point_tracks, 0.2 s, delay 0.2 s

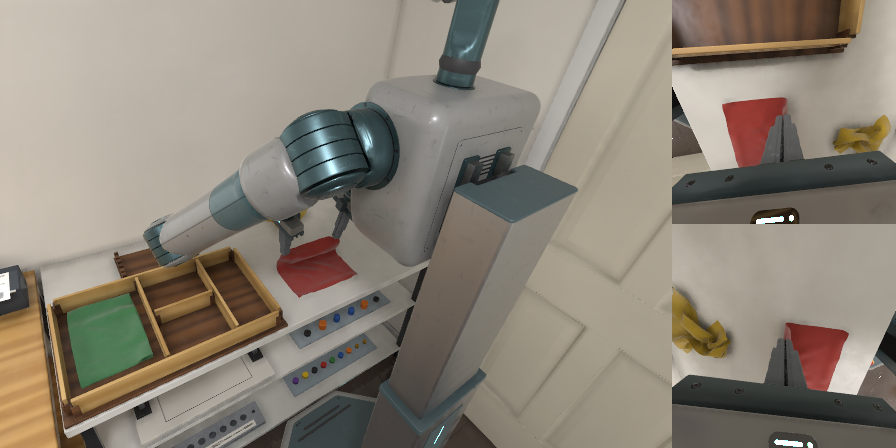R 3 37 1319, -30 75 59, 51 65 -56, 2. L -167 86 1207, -11 70 71, -62 -60 50, 2. Base. Camera 855, 12 -82 -56
0: (346.6, 207.5, 1.249)
1: (334.2, 231.4, 1.326)
2: (337.3, 235.4, 1.313)
10: (284.4, 223.9, 1.122)
11: (282.2, 247.1, 1.212)
12: (285.8, 251.4, 1.201)
base: (0.000, 0.000, 0.000)

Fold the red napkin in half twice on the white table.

0: (358.2, 217.4, 1.226)
1: (340.6, 239.2, 1.300)
2: (345.1, 243.8, 1.292)
10: (289.9, 236.8, 1.090)
11: (288.8, 255.5, 1.191)
12: (291.2, 261.3, 1.179)
